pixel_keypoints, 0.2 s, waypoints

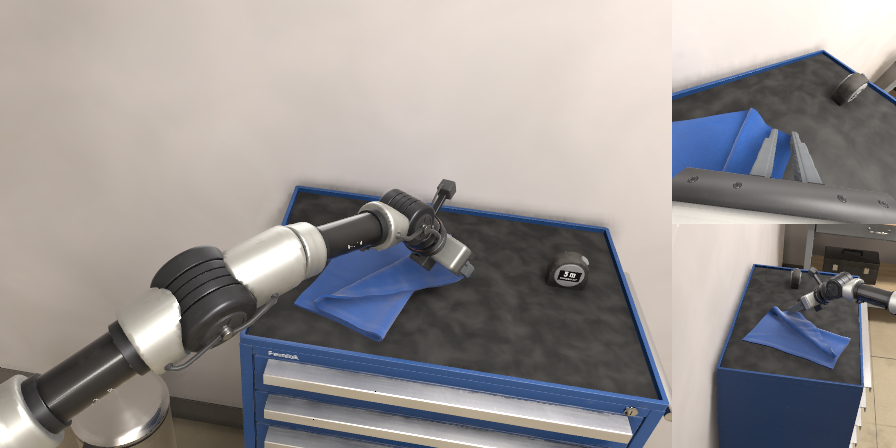R 235 78 1151, 48 33 82, 66 48 -58, 23. Camera 1721, 6 -80 -60

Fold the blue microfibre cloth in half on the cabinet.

R598532504612552502626566507
